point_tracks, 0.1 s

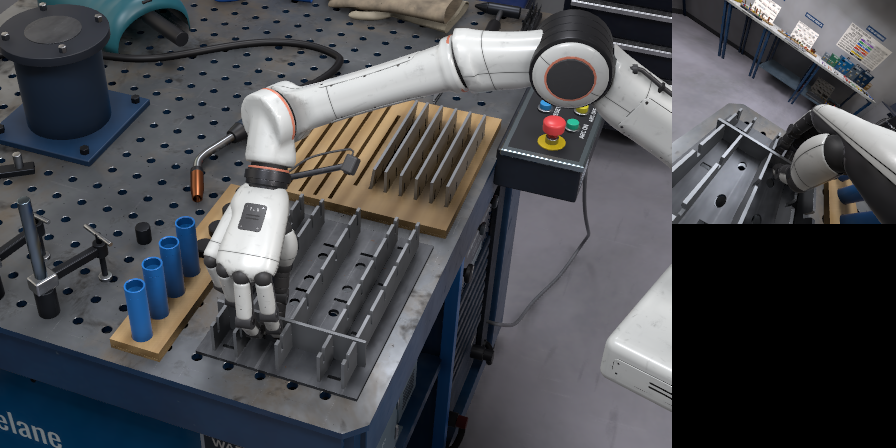R -90 137 1539, 7 82 56, -34 55 -76, 9, tips 21 51 176, 34 82 178, 8 81 178, -14 59 83, -31 58 76. Base. Camera 1129, 0 -77 -63
0: (263.0, 250.8, 1.472)
1: (276.0, 312.0, 1.550)
2: (268.1, 324.6, 1.528)
3: (0.021, 0.051, 0.176)
4: (0.034, 0.082, 0.178)
5: (0.008, 0.081, 0.178)
6: (-0.014, 0.059, 0.083)
7: (-0.031, 0.058, 0.076)
base: (0.000, 0.000, 0.000)

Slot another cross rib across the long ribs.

0: (262.6, 246.3, 1.467)
1: (275.7, 307.9, 1.546)
2: (267.8, 320.4, 1.524)
5: (0.009, 0.082, 0.178)
6: (-0.014, 0.058, 0.090)
7: (-0.030, 0.056, 0.081)
